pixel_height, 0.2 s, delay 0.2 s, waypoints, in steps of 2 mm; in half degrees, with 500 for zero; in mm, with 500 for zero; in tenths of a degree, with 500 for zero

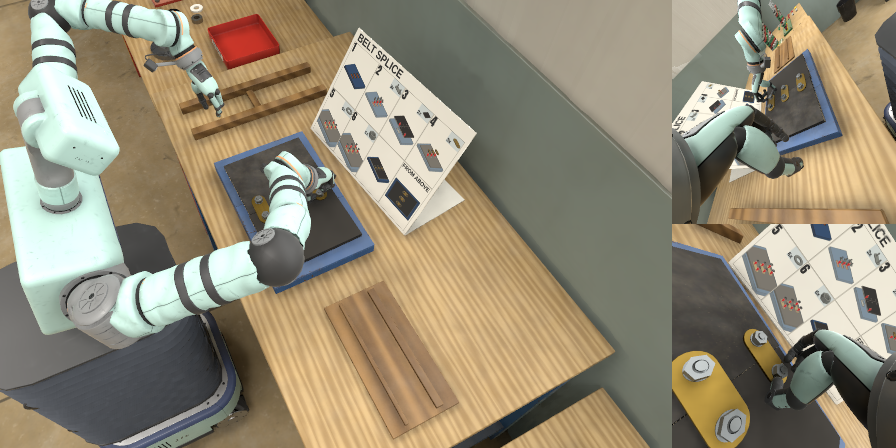R -34 990 746, 2 100 2, 73 -3 69, 15, tips 14 20 90, 14 59 91, 5 37 62. L -301 887 926, 1 100 0, -78 1 62, 17, tips 13 -19 104, 13 -60 105, 5 -37 62. Base. Camera 1887, 0 83 55, 100 0 0

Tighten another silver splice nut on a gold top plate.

R320193449500502500493t501505500i501495500m500500499 L211109500500501500501t500500500i500499500m500500499 B500501500
